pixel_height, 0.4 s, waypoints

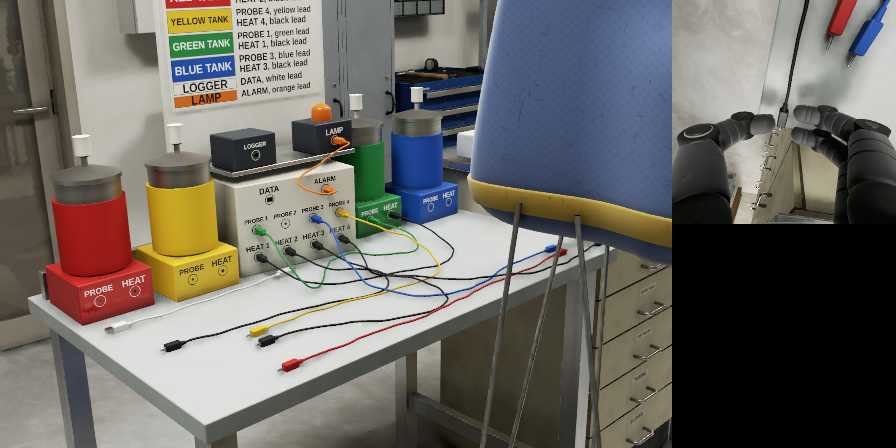R 579 550 1699, 12 99 12, -80 2 60, 19, tips 0 -22 159, 15 20 160, -15 20 160. Base. Camera 575, -1 28 96, 100 3 0

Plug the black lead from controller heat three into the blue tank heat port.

R596240010500498500500t500501500i500500500m500500500 B500500500
